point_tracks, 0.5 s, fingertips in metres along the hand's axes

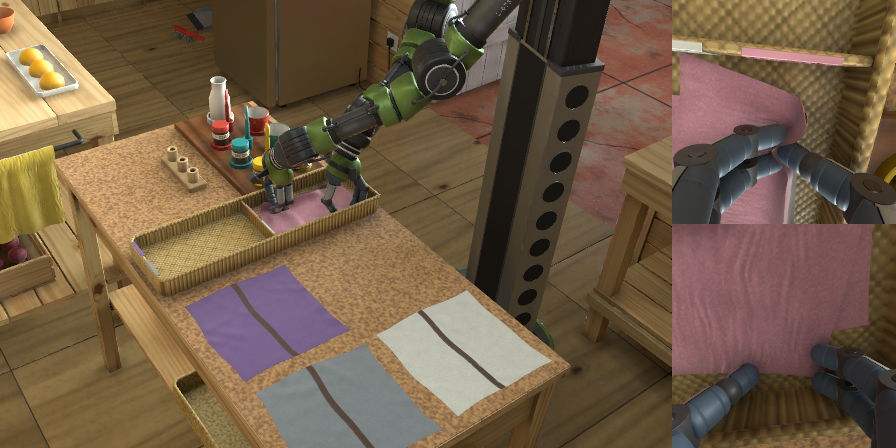R 24 -38 1936, 6 82 57, 82 -36 43, 39, tips 0 -28 145, 12 28 147, -12 28 147. L -149 -46 1927, -12 74 66, -57 -59 57, 0, tips 0 4 141, 12 -7 144, -12 -7 144. Base. Camera 1183, 3 -79 -61
0: (341.9, 164.9, 1.868)
1: (334.9, 211.6, 1.924)
2: (354.6, 203.1, 1.949)
3 thumb: (0.000, -0.028, 0.145)
4 index: (0.012, 0.028, 0.147)
5 middle: (-0.012, 0.028, 0.147)
10: (277.3, 165.0, 1.848)
11: (271.6, 201.7, 1.932)
12: (275.9, 206.5, 1.921)
13 thumb: (0.000, 0.004, 0.141)
14 index: (0.012, -0.007, 0.144)
15 middle: (-0.012, -0.007, 0.144)
base: (0.000, 0.000, 0.000)

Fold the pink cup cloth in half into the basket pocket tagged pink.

0: (342.2, 166.7, 1.872)
1: (334.5, 213.5, 1.927)
2: (355.7, 204.3, 1.954)
3 thumb: (0.000, -0.031, 0.146)
4 index: (0.012, 0.027, 0.147)
5 middle: (-0.012, 0.027, 0.147)
10: (277.2, 165.0, 1.848)
11: (271.5, 201.7, 1.933)
12: (275.8, 206.6, 1.921)
13 thumb: (0.000, -0.008, 0.135)
14 index: (0.012, 0.002, 0.140)
15 middle: (-0.012, 0.004, 0.139)
